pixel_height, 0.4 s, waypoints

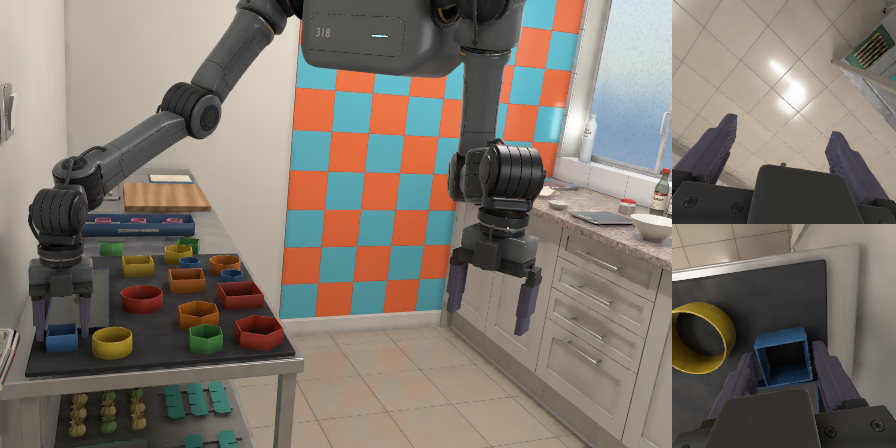R -422 486 965, 0 100 -1, -92 0 -38, 58. L 249 334 826, 0 100 0, -79 0 61, 94. Base. Camera 524, 2 26 97, 100 -9 0

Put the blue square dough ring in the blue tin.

R062328040500501500498 L486312190 B500500500
